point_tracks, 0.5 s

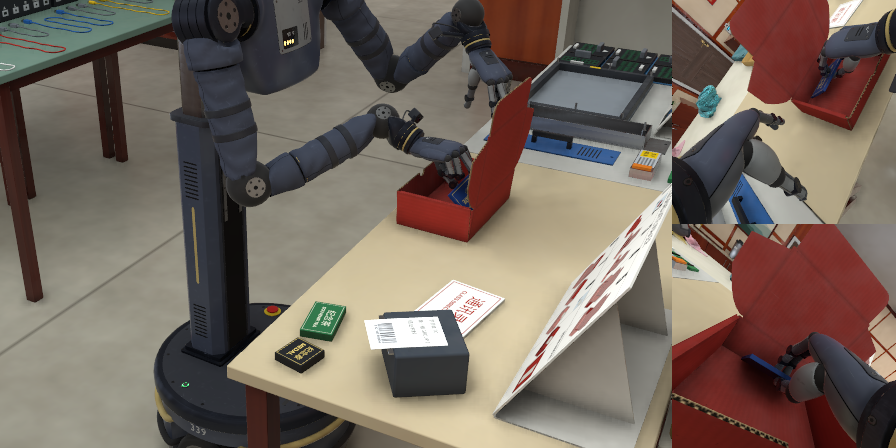R 267 -74 1818, 43 89 16, 75 -25 -61, 6, tips 14 35 124, 24 56 125, 6 57 125, -10 43 56, -22 42 51. L 331 -253 1977, -2 89 46, -49 -41 77, 96, tips 15 12 123, 24 -106 124, 6 -106 125, -10 -40 66, -21 -39 60. Base. Camera 1624, 1 -89 -46
0: (440.3, 134.6, 1.798)
1: (459.0, 188.8, 1.826)
2: (469.5, 185.4, 1.810)
3: (0.014, 0.035, 0.124)
4: (0.024, 0.056, 0.125)
5: (0.006, 0.057, 0.125)
6: (-0.010, 0.043, 0.056)
7: (-0.022, 0.042, 0.051)
10: (487.5, 58.6, 1.922)
11: (466.8, 102.8, 2.022)
12: (498.8, 118.8, 1.932)
13: (0.015, 0.012, 0.123)
14: (0.024, -0.106, 0.124)
15: (0.006, -0.106, 0.125)
16: (-0.010, -0.040, 0.066)
17: (-0.021, -0.039, 0.060)
base: (0.000, 0.000, 0.000)

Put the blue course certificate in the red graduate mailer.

0: (444.9, 143.9, 1.801)
1: (442.0, 199.4, 1.857)
2: (472.8, 197.4, 1.817)
3: (0.015, 0.012, 0.124)
4: (0.024, 0.081, 0.124)
5: (0.006, 0.082, 0.125)
6: (-0.010, 0.041, 0.061)
7: (-0.021, 0.040, 0.056)
10: (487.6, 58.7, 1.922)
11: (466.9, 102.9, 2.022)
12: (498.9, 118.9, 1.932)
